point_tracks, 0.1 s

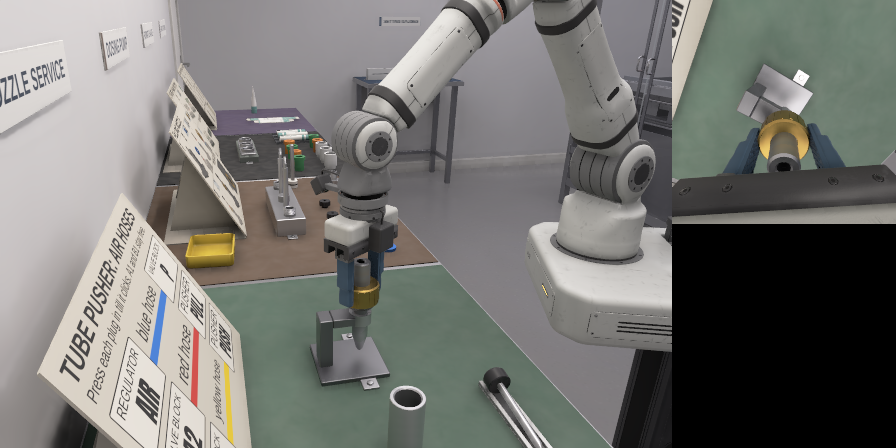R 36 97 787, 0 93 37, 67 -27 69, 54. Base. Camera 508, 0 -93 -37
0: (361.5, 212.7, 0.743)
1: (343.2, 297.8, 0.762)
2: (375.0, 280.0, 0.813)
base: (0.000, 0.000, 0.000)

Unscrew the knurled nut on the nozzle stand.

0: (362.1, 213.1, 0.742)
1: (355.1, 299.8, 0.758)
2: (363.8, 278.8, 0.817)
